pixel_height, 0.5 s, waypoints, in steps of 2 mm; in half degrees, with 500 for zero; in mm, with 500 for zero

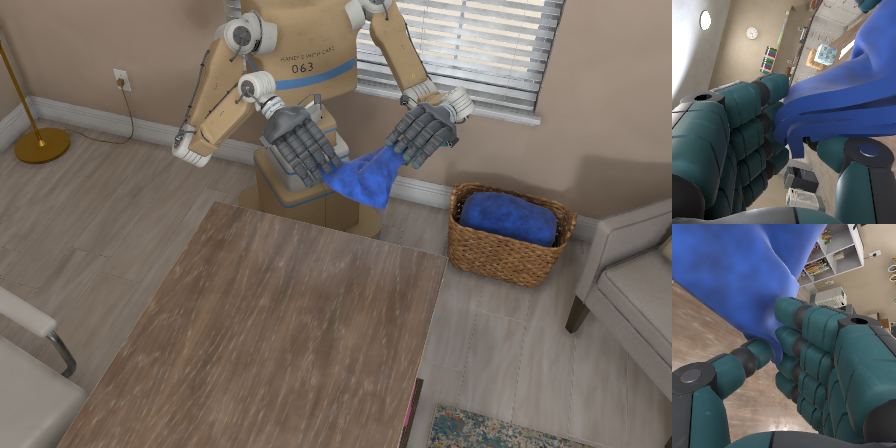R -38 1081 1190, 61 47 -64, -2 -79 -61, 0, tips 0 -25 177, 43 2 183, 14 2 183, -14 2 183, -43 2 183. L 168 1023 1187, -60 -6 -80, -29 94 15, 2, tips 0 22 180, 43 -6 183, 14 -6 183, -14 -6 183, -43 -5 183. Camera 2145, 0 73 68, 100 0 0

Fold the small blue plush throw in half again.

R317170526500500500499t500517494i500491496m500491496r500491496l500492496 L403142573498502492498t500474488i500510496m500510496r500510496l500510496
